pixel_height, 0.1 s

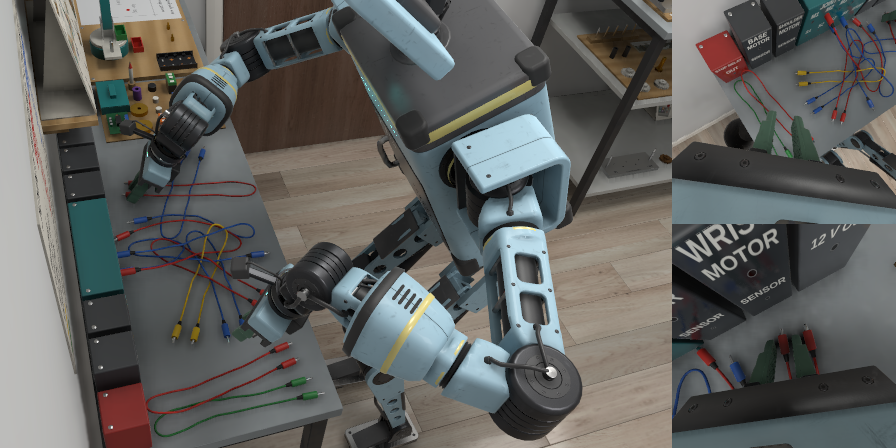R -281 1094 1081, -51 86 -4, -7 0 100, 23. L -20 929 651, -45 87 19, 39 0 92, 23. Base. Camera 1110, 9 72 69, 99 -13 0

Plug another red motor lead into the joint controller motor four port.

R133191016500500500477 L245325181 B500500500
